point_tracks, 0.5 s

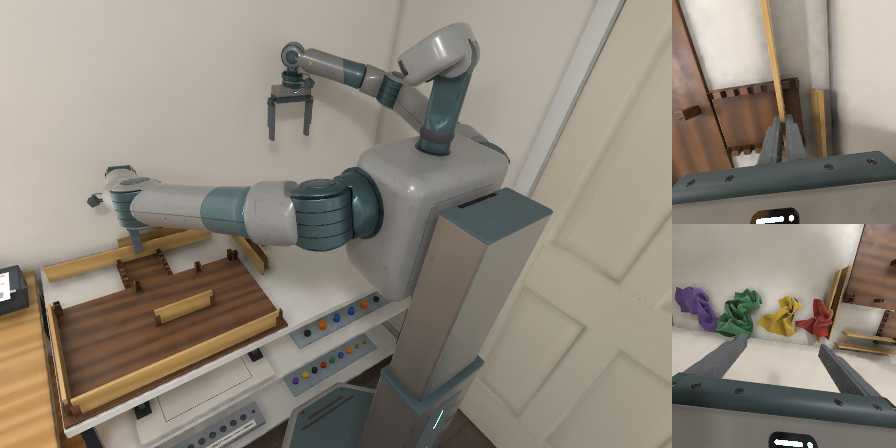R -164 -317 1297, -12 82 56, -80 25 -54, 128. L -653 80 1209, -12 82 55, -59 -51 63, 7. Base. Camera 855, 12 -82 -56
0: (290.2, 98.7, 1.230)
1: (306.1, 130.6, 1.337)
2: (269.6, 135.7, 1.257)
10: (129.7, 216.8, 1.143)
11: (135.5, 244.9, 1.218)
12: (137.6, 249.5, 1.201)
base: (0.000, 0.000, 0.000)

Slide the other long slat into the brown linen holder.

10: (127.0, 204.6, 1.117)
11: (133.3, 234.6, 1.190)
12: (134.9, 237.9, 1.177)
